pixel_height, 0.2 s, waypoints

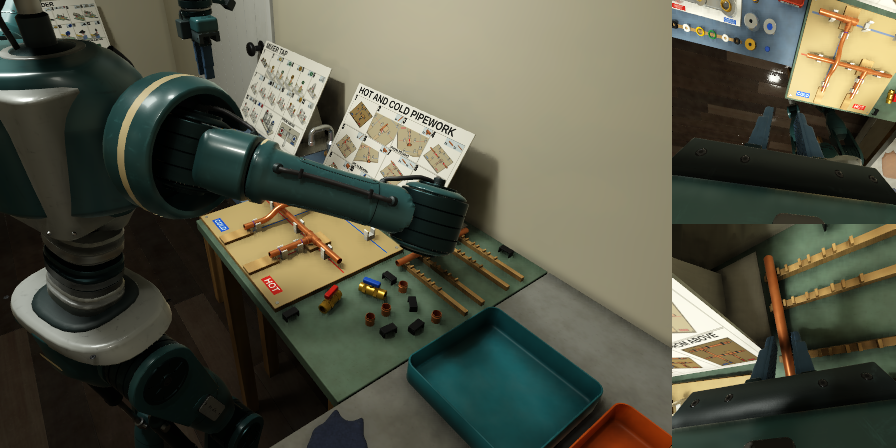R 220 647 837, 33 83 45, 56 21 -80, 21. L -296 320 1059, 0 100 0, 57 0 -82, 30. Base. Camera 683, 0 58 82, 100 -1 0

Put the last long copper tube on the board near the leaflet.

R429245030 L205070363500500500500 B500500500
